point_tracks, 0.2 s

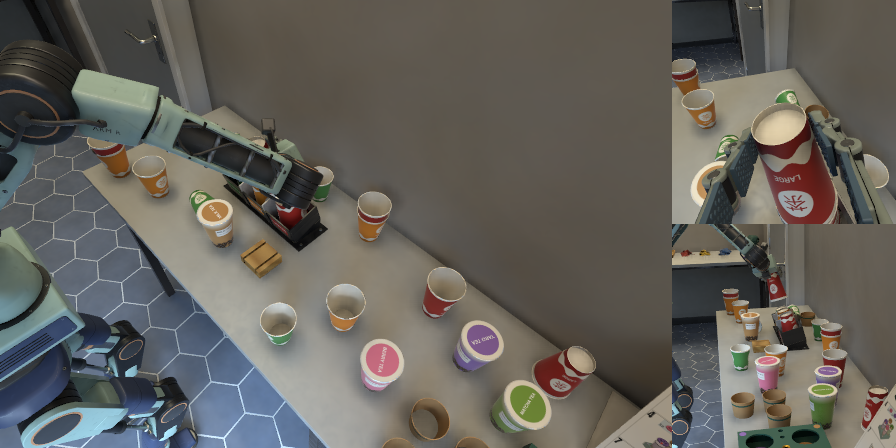R -176 -165 876, -40 -35 85, 82 -55 16, 56. Base. Camera 915, 6 -63 -78
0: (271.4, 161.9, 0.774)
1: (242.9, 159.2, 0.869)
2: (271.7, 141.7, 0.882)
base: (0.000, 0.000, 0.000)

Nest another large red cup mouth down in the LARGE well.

0: (285.3, 180.8, 0.809)
1: (253.7, 168.2, 0.894)
2: (282.1, 152.4, 0.906)
